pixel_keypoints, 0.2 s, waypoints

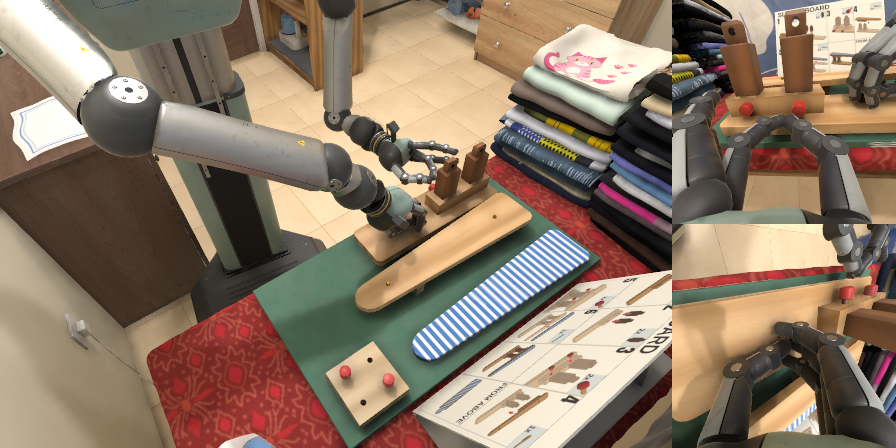R 157 -3 885, 54 25 80, 64 -74 -20, 0, tips 0 -1 142, 23 -2 142, 0 11 148, -23 2 145. L 217 -111 965, 62 57 -53, -76 62 -21, 0, tips 0 7 144, 23 -77 145, 0 -4 146, -23 -89 140. Camera 730, -6 -64 -76

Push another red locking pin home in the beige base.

R547476511568505510574495510t500499501i500505504m500491497r500500501 L552396495583439494591428495t500480489i500499500m500530480r500500500
